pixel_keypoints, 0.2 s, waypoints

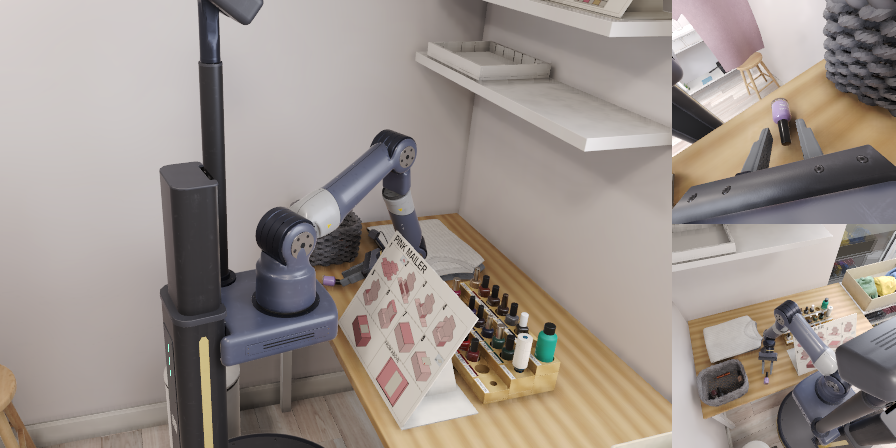R 29 159 1976, -86 40 31, 12 -43 89, 36. Base. Camera 1034, 4 -90 -44

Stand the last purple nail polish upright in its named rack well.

R542557501507587503508575499 B500500500
